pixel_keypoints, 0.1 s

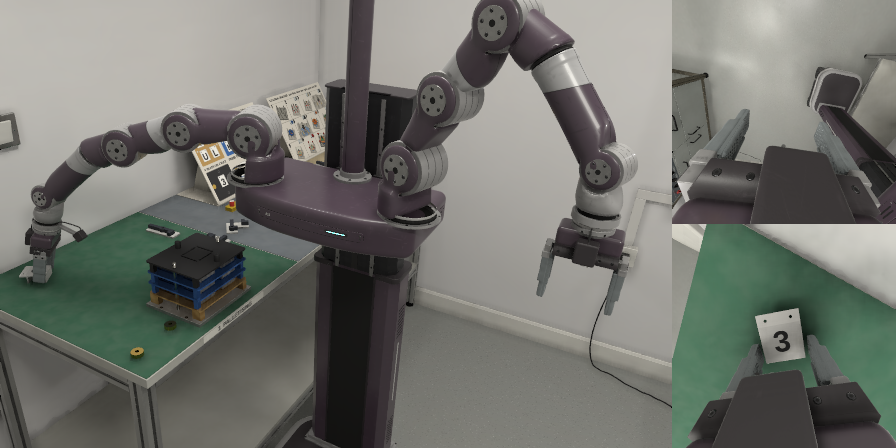R -778 125 1519, -26 88 39, -14 -43 89, 64. L 392 118 936, -4 90 43, -88 -23 41, 94. Base. Camera 817, 4 -90 -43

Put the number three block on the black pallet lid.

R212509500204580500214557500 L753508500701591500773620500
